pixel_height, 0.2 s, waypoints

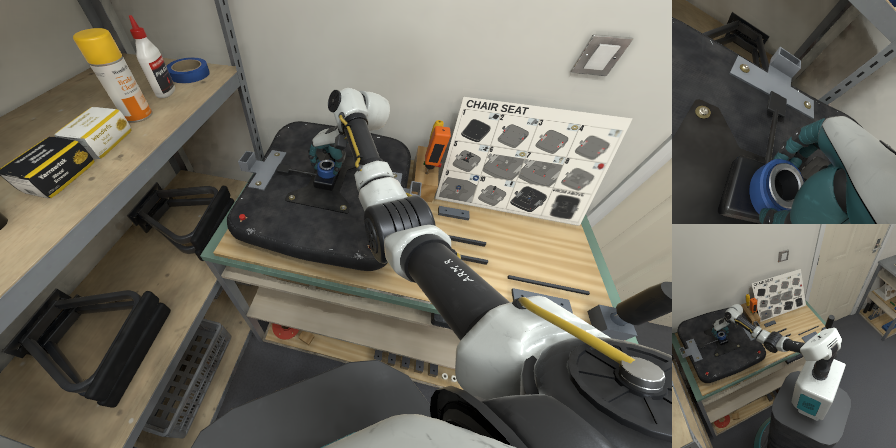R -25 531 634, -2 100 1, -88 -2 48, 41, tips 16 18 124, 24 73 125, 6 75 125, -11 43 55, -22 42 50. Base. Head -20 50. Camera 677, 0 78 63, 100 -1 0

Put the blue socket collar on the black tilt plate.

R325166145500500500485t502532491i499485496m500483494r500500501l500500501 B500500500
